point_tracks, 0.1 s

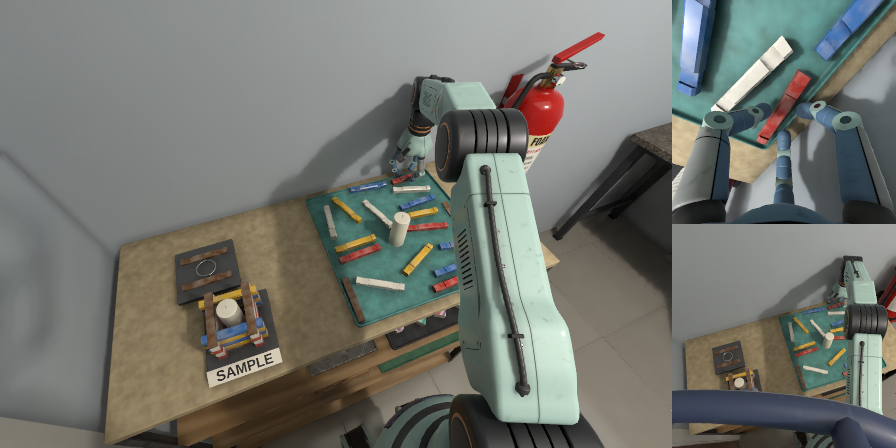R 218 -158 913, -1 61 79, -40 -73 55, 34, tips 0 -25 147, 22 12 147, -22 12 147. Base. Head -22 51. Camera 1533, 0 -63 -77
0: (415.3, 138.4, 0.818)
1: (411.2, 176.8, 0.898)
2: (401.9, 165.6, 0.928)
3: (0.000, -0.025, 0.147)
4: (0.022, 0.012, 0.147)
5: (-0.022, 0.012, 0.147)
base: (0.000, 0.000, 0.000)
head: (-0.378, 0.886)

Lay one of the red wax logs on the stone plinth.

0: (415.2, 139.8, 0.819)
1: (411.2, 178.0, 0.899)
2: (401.8, 166.8, 0.929)
4: (0.021, 0.012, 0.147)
5: (-0.021, 0.012, 0.147)
head: (-0.377, 0.885)
